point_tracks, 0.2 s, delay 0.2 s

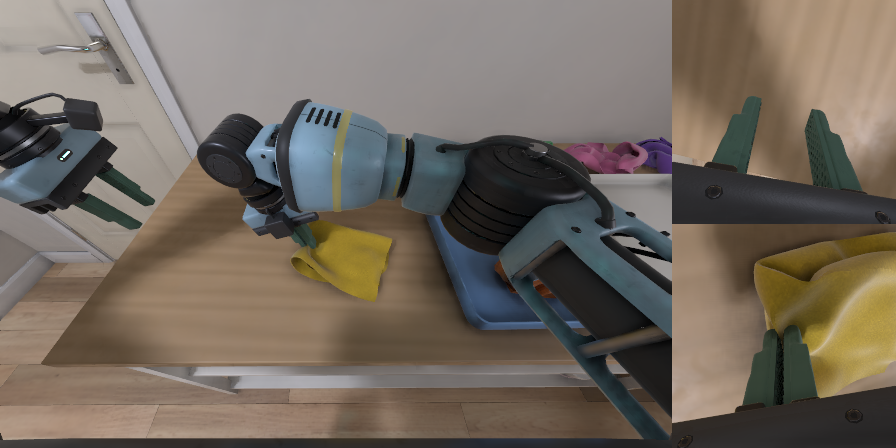R -54 35 434, 34 61 71, 94 -25 -24, 3. L -317 -22 357, 26 53 81, 0 84 -55, 36. Base. Head 0 49. Camera 1146, 0 -66 -75
0: (273.7, 198.5, 0.349)
1: (301.7, 242.6, 0.437)
2: (312.5, 239.9, 0.432)
10: (35.0, 149.5, 0.260)
11: (126.8, 224.2, 0.342)
12: (144.0, 196.0, 0.372)
base: (0.000, 0.000, 0.000)
head: (0.000, 0.849)

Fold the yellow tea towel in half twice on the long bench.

0: (261.9, 204.6, 0.359)
1: (292.5, 246.5, 0.446)
2: (303.4, 243.6, 0.440)
10: (34.9, 149.4, 0.260)
11: (126.6, 224.2, 0.341)
12: (143.9, 196.0, 0.372)
head: (-0.001, 0.848)
